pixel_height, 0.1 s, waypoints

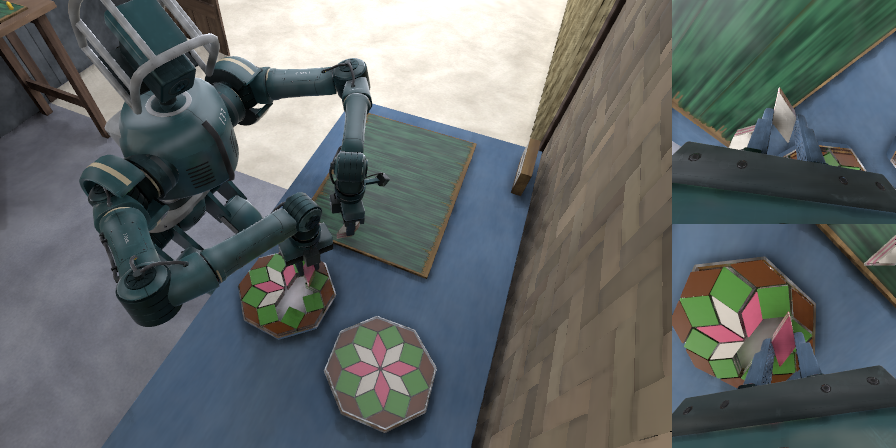R -67 825 489, 0 100 0, 91 0 41, 28. L 30 824 611, 0 100 0, 20 0 -98, 28. Base. Camera 902, 0 80 60, 100 0 0

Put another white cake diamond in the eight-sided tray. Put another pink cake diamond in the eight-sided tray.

R307266076500500500494 L348224078500500500494 B499479451
